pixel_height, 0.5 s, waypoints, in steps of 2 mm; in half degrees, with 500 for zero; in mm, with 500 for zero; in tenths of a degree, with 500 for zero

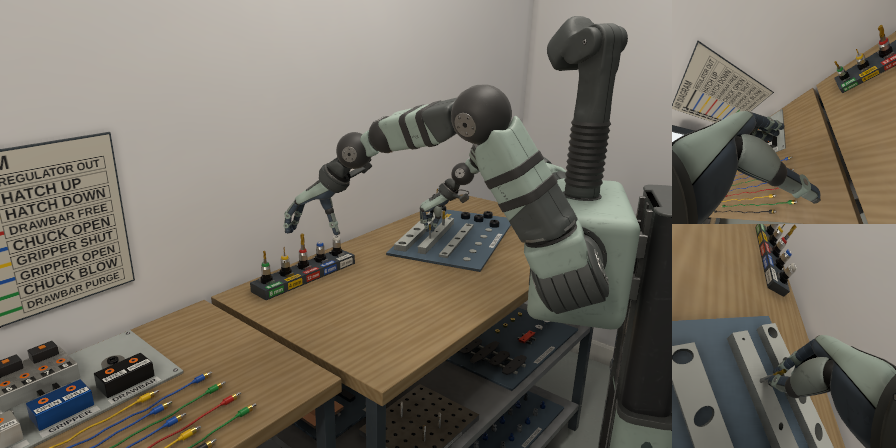R 286 651 1697, 0 100 0, -100 0 9, 0, tips 13 33 105, 13 47 106, 6 37 59, -8 34 52. L -57 424 1118, 0 100 0, 94 0 -33, 81, tips 13 10 103, 18 -89 104, 3 -89 105, -11 -90 102. Base. Camera 1579, -1 35 94, 100 3 0

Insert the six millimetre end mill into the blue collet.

R429226465500500500501t501506498i501493498m500500499r500501499 L313227578 B500500500
